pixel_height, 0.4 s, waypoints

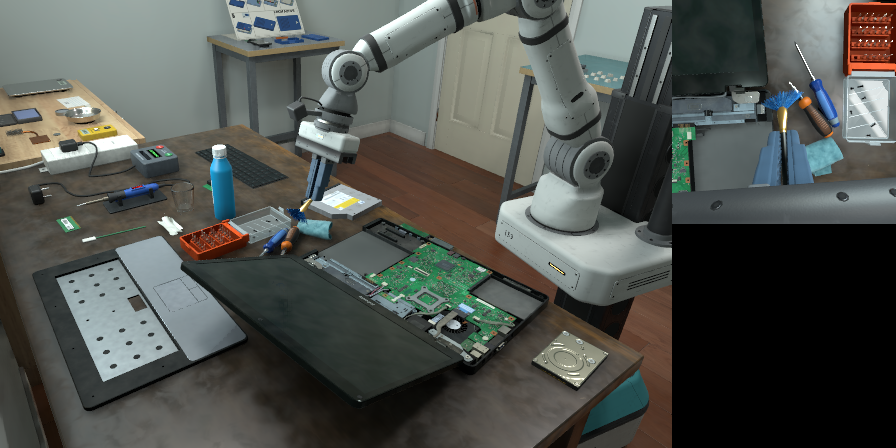R -30 421 867, -22 95 -21, -72 -2 69, 6. Base. Camera 546, 1 49 87, 100 -2 0

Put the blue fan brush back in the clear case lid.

R280192099479541530494
